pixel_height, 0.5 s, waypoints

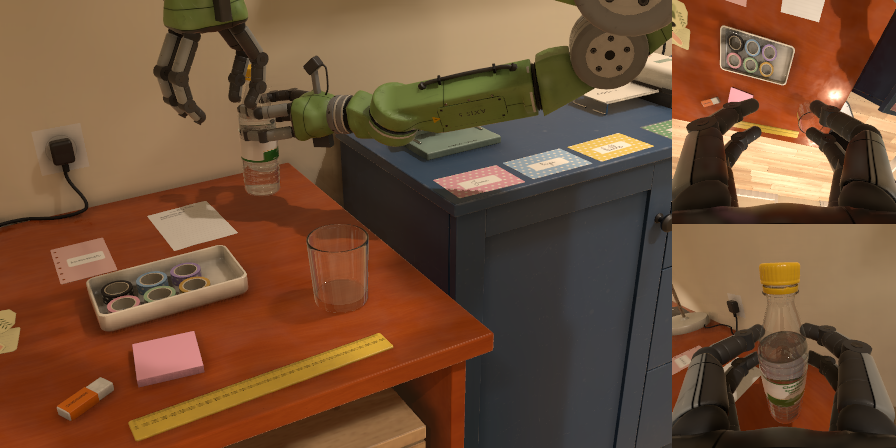R -152 396 1218, -87 11 47, 48 0 88, 38, tips 18 -28 146, 18 26 145, -18 33 145, -18 -35 145. L -161 277 907, 0 100 0, 78 0 63, 56, tips 18 36 147, 18 -36 146, -18 -36 146, -18 36 147. Camera 546, -3 44 90, 100 6 0

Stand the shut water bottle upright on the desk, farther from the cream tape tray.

R256122131500502500485t500529488i502460482m502457481r502545482 L216101269t500500500i500500500m500500500r500499500
